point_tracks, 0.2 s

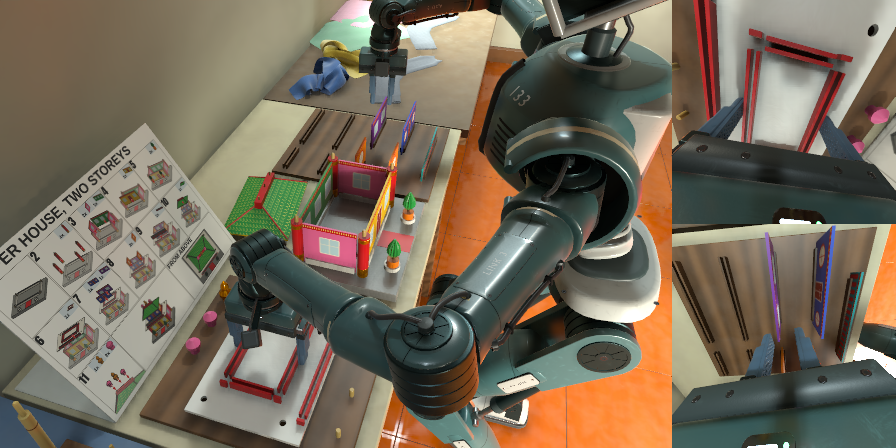R 112 -310 1302, 0 76 65, 99 10 -12, 30. L -107 201 862, 0 76 66, -95 -20 23, 102. Base. Camera 749, 0 -76 -65
0: (383.0, 50.2, 1.224)
1: (370.1, 96.7, 1.305)
2: (390.5, 98.2, 1.299)
10: (262.7, 297.4, 0.783)
11: (235.7, 336.8, 0.876)
12: (304.4, 355.6, 0.848)
base: (0.000, 0.000, 0.000)

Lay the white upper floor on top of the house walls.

0: (380.7, 51.5, 1.252)
1: (368.4, 96.4, 1.336)
2: (387.9, 98.9, 1.325)
10: (262.7, 297.5, 0.783)
11: (238.3, 337.6, 0.875)
12: (301.4, 354.9, 0.849)
